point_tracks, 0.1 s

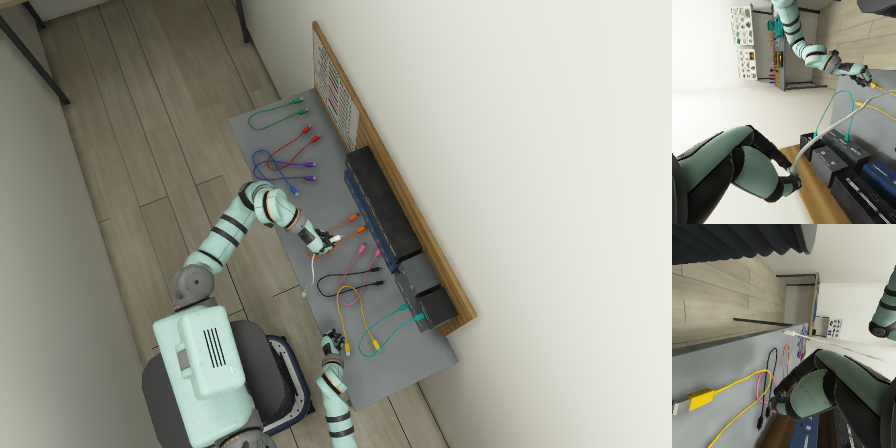R 14 358 1603, 54 -17 83, -63 -73 26, 0, tips 13 32 105, 14 47 106, 5 36 63. L -11 44 1325, 63 -2 77, -41 -86 32, 2, tips 13 -28 104, 13 -47 105, 5 -38 53. Base. Camera 2576, 2 -35 -94
0: (318.0, 350.5, 1.504)
1: (341.4, 338.7, 1.601)
2: (337.4, 333.7, 1.606)
3: (0.013, 0.032, 0.105)
4: (0.014, 0.047, 0.106)
5: (0.005, 0.036, 0.063)
10: (299.0, 242.0, 1.232)
11: (329.0, 236.3, 1.328)
12: (332.4, 243.7, 1.321)
13: (0.013, -0.028, 0.104)
14: (0.013, -0.047, 0.105)
15: (0.005, -0.038, 0.053)
base: (0.000, 0.000, 0.000)

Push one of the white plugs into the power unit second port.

4: (0.014, 0.046, 0.106)
5: (0.005, 0.037, 0.063)
10: (299.1, 242.1, 1.232)
11: (329.2, 236.7, 1.328)
12: (332.3, 243.3, 1.322)
13: (0.014, -0.039, 0.101)
14: (0.015, -0.035, 0.100)
15: (0.005, -0.037, 0.053)
